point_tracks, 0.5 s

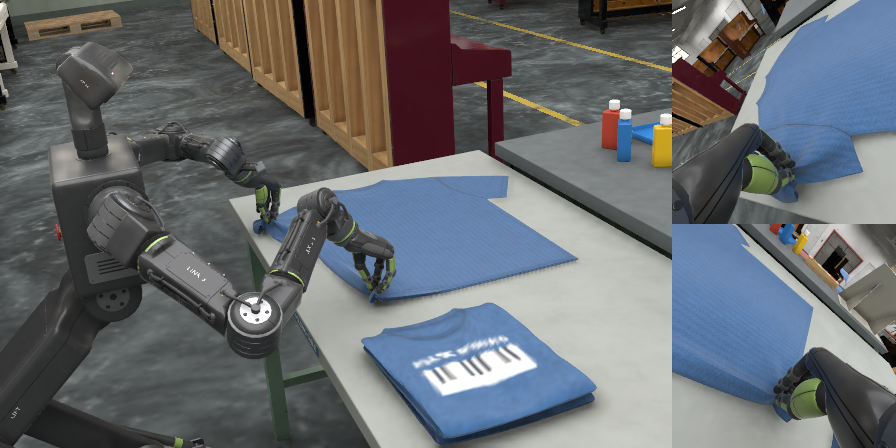R 79 121 1702, 9 92 39, 95 -20 25, 0, tips 12 39 125, 21 51 126, 2 52 126, -13 47 121, -27 49 109. L -165 -17 2085, 9 92 38, -66 34 -67, 0, tips 16 -38 125, 23 -52 126, 5 -52 126, -12 -47 122, -27 -49 110. Base. Camera 1611, -9 -92 -39
0: (369.3, 228.7, 1.656)
1: (369.2, 283.6, 1.700)
2: (378.4, 281.4, 1.705)
3: (0.012, 0.039, 0.125)
4: (0.021, 0.051, 0.126)
5: (0.002, 0.052, 0.126)
6: (-0.013, 0.047, 0.121)
7: (-0.027, 0.049, 0.109)
10: (263.5, 171.0, 2.039)
11: (266.3, 217.7, 2.078)
12: (272.0, 215.0, 2.092)
13: (0.016, -0.038, 0.125)
14: (0.023, -0.052, 0.126)
15: (0.005, -0.052, 0.126)
16: (-0.012, -0.047, 0.122)
17: (-0.027, -0.049, 0.110)
base: (0.000, 0.000, 0.000)

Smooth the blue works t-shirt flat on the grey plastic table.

0: (365.5, 227.7, 1.652)
1: (365.8, 282.6, 1.696)
2: (375.2, 280.3, 1.701)
3: (0.020, 0.074, 0.106)
4: (0.019, 0.030, 0.116)
5: (0.005, 0.042, 0.120)
6: (-0.012, 0.047, 0.121)
10: (260.1, 170.2, 2.036)
11: (263.3, 216.9, 2.075)
12: (269.1, 214.2, 2.089)
13: (0.020, -0.076, 0.106)
14: (0.018, -0.030, 0.116)
15: (0.005, -0.042, 0.120)
16: (-0.012, -0.048, 0.122)
17: (-0.027, -0.050, 0.110)
base: (-0.112, 0.000, -0.002)
